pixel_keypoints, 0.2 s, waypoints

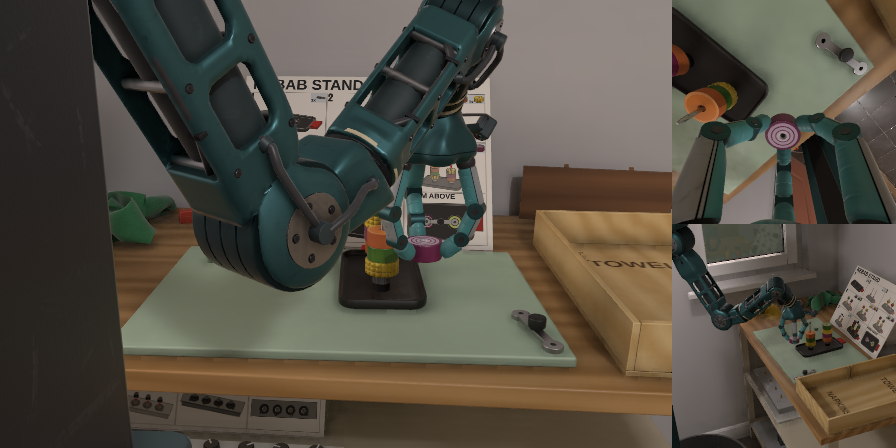R 99 20 702, 0 96 28, 15 28 -95, 35, tips 0 -27 152, 21 12 152, -23 13 152. Camera 331, 0 -96 -28

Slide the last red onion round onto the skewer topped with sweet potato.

R587326506577480496588495517t500513495i484491492m516491492
